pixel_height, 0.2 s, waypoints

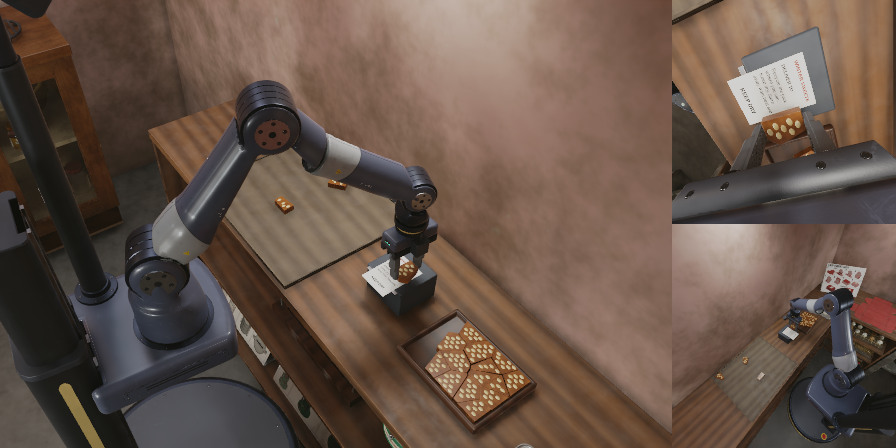R 150 1002 904, 0 100 0, 84 1 54, 51. Base. Camera 1130, 0 69 72, 100 0 0

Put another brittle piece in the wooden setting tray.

R425277124500499500496 B500500500
